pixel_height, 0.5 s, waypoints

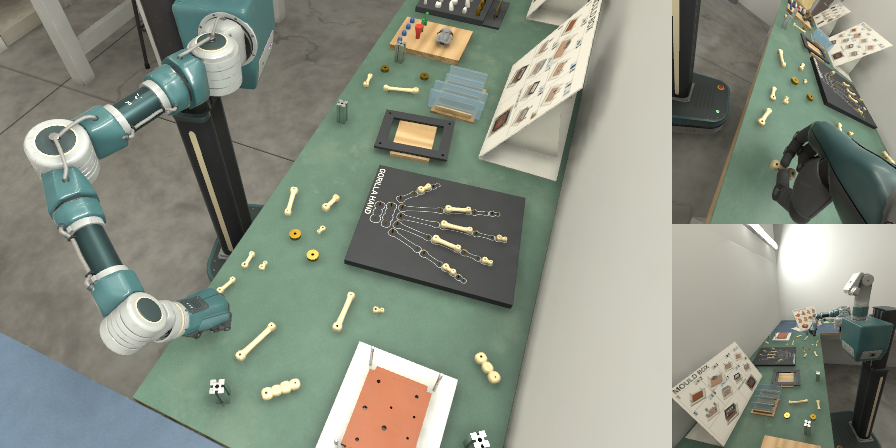R -246 848 393, 0 100 0, 67 0 74, 0, tips 18 36 106, 20 53 108, 7 45 63, -10 42 56, -22 42 51. Base. Camera 877, -1 80 60, 100 1 0

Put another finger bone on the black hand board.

R280289047500569500500t501505498i500495497m500499501r500500500l501499500 B500500500
